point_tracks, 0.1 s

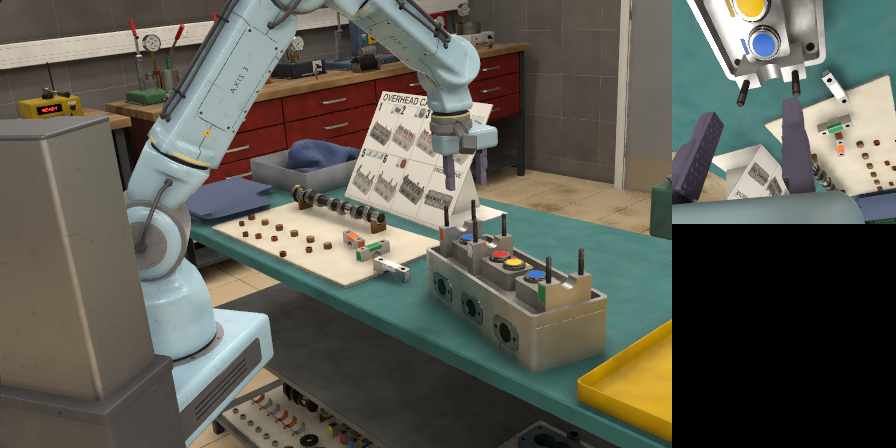R 200 -71 1187, 10 94 32, -93 20 -30, 48. Base. Camera 535, -9 -94 -32
0: (449.2, 111.3, 1.149)
1: (470.1, 177.8, 1.197)
2: (434.5, 185.1, 1.177)
base: (0.000, 0.000, 0.000)

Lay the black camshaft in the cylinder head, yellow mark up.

0: (431.8, 103.9, 1.186)
1: (453.2, 168.4, 1.235)
2: (419.0, 175.9, 1.214)
